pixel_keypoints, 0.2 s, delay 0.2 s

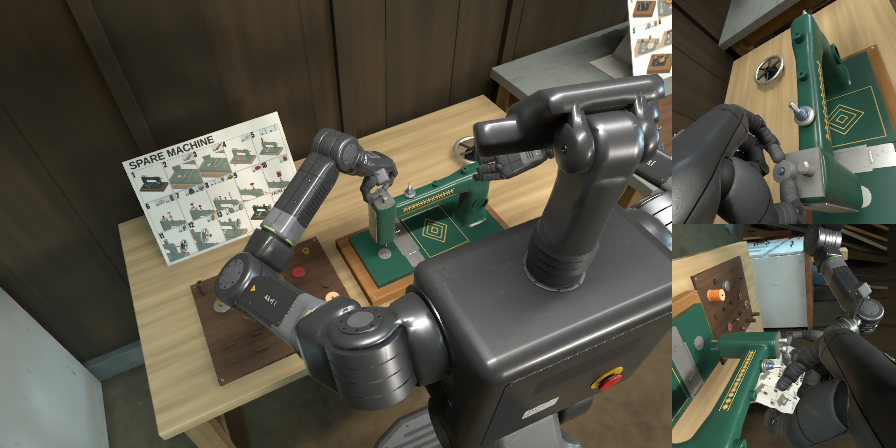R 321 -110 1073, -48 11 87, -79 37 -48, 10, tips 15 29 124, 15 64 125, 6 43 75, -10 40 66, -22 39 59. L 99 -67 1118, 9 66 75, -70 58 -43, 9, tips 19 -30 106, 18 -62 108, 6 -45 70, -9 -41 63, -21 -40 57. Base. Camera 1036, -8 -66 -75

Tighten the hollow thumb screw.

R690406500650419502639428499t500500500i499501501m500500500r500500499l500500500 L541395500539458502545452499t497493498i503506498m500500499r500500500l500500500 B500500500
